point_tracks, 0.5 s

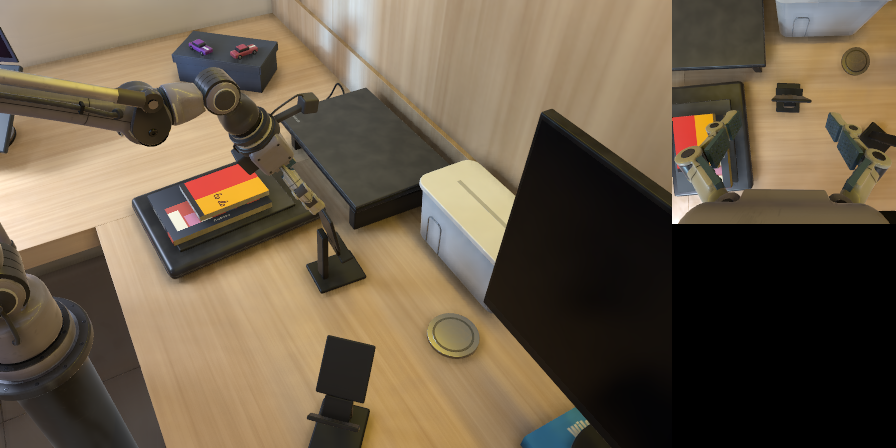R -52 -61 925, 43 47 77, 43 65 -63, 106. Camera 839, 1 -71 -71
0: (263.8, 142.4, 0.832)
1: (288.5, 162.6, 0.964)
2: (319.0, 210.0, 0.885)

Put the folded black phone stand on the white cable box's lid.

0: (269.7, 163.8, 0.848)
1: (299.4, 176.6, 0.978)
2: (329.6, 224.5, 0.898)
